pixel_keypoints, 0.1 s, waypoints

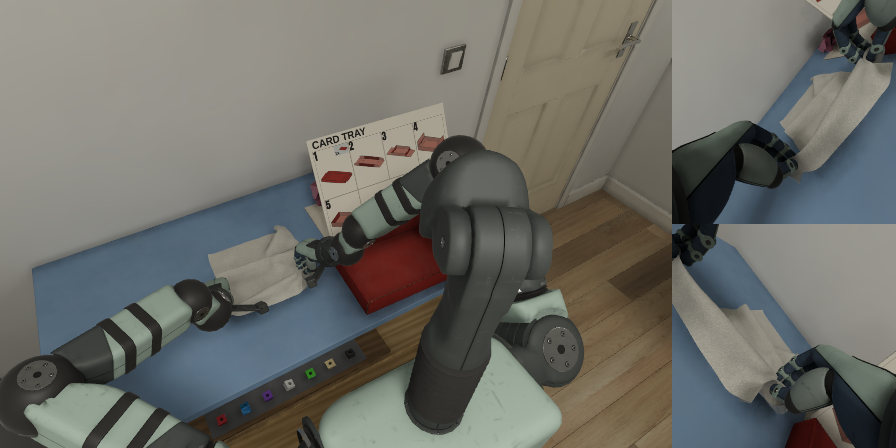R -73 109 1059, -13 66 74, -64 -63 45, 0, tips 13 36 102, 18 48 105, 3 48 104, -11 44 102. L -233 178 966, 2 60 80, 34 75 -57, 0, tips 13 -37 102, 17 -48 105, 3 -46 103, -10 -43 102. Base. Camera 911, 0 -71 -71

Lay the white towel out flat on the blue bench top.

R478542500479596496474588497t502512495i499490496m500496498r500500500 L390604509402656499401644501t501488494i500511496m500501499r500500500 B500500500
